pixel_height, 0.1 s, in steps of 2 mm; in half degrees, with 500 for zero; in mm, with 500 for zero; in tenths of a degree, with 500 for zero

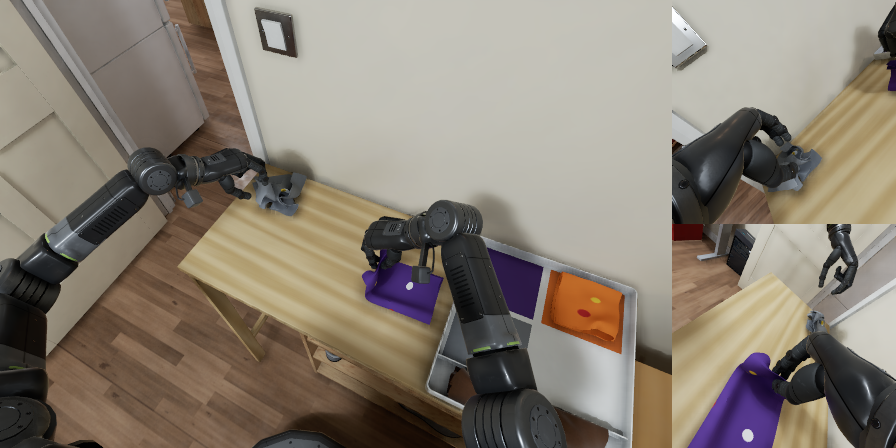R 55 687 392, -7 100 3, -90 -7 42, 3, tips 16 33 125, 24 51 126, 7 53 126, -10 43 56, -22 42 51. L -219 622 559, 31 94 16, -71 34 -62, 33, tips 15 -23 124, 24 -71 125, 6 -71 125, -10 -40 66, -21 -39 59. Base. Camera 1613, -4 81 58, 100 5 0

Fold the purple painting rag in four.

R377260464500500500497t501514496i498494498m499493497r500500500l501499501 L253186496500500500499t500500500m500500500r500500500l501500500 B500500500
